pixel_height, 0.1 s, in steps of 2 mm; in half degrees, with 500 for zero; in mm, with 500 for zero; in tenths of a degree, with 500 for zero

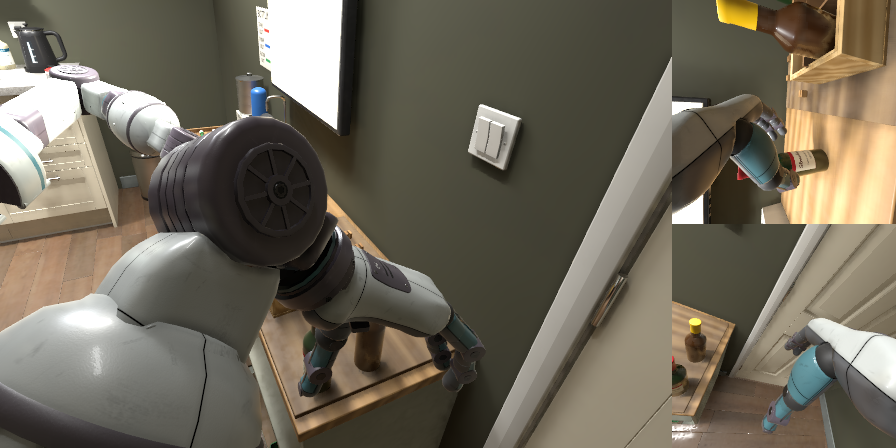R 58 330 239, 1 100 0, 99 -1 16, 119, tips 21 -14 152, 30 130 154, 6 130 155. L -218 518 971, 10 71 70, -99 0 15, 72, tips 21 -12 153, 30 -104 155, 6 -105 155. Base. Camera 1397, 2 54 84, 100 -4 0

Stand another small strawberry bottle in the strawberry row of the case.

Rt500500500i500500500m500500500 L254190440499500500499t500498500i499501500m500502500 B500500500
